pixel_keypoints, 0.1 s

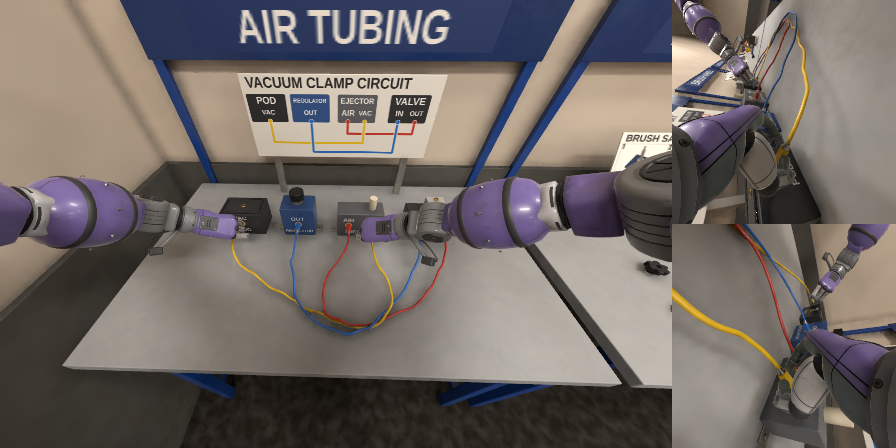R 102 38 660, 0 13 99, -100 -1 0, 2, tips 17 34 106, 18 58 107, 7 45 62, -10 43 55. L -291 28 667, 8 13 99, -99 -10 10, 3, tips 17 -34 106, 20 -58 107, 6 -45 62, -10 -43 55. Base. Head 2 45. Camera 542, 0 -70 -71

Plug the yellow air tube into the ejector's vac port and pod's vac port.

R541504520536517513532517514t501511494i502489493m500500500r500499501 L379499520402512513406513514t499495498i500507496m500500500r500500500 B500500500
